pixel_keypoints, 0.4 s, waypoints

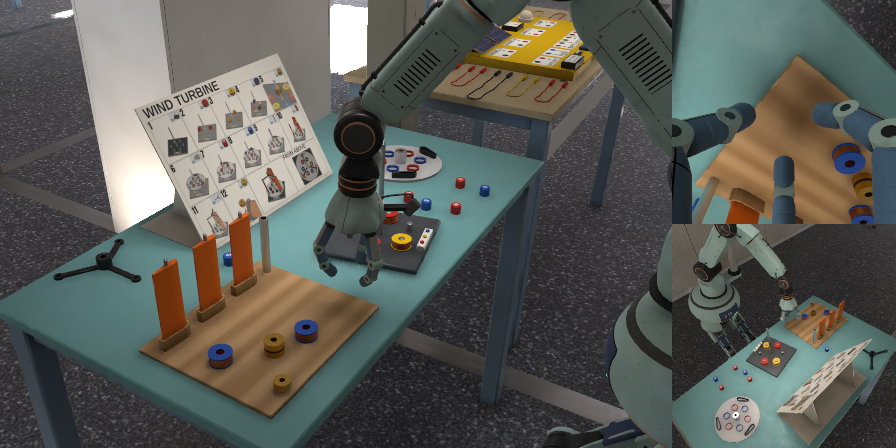R 27 72 1135, -3 85 53, -42 47 -77, 50, tips 0 -33 147, 29 16 147, -28 16 147. Base. Camera 713, 0 -86 -50

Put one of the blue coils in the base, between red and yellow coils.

R476513447493601439461623454t500500500i499500500m500500500
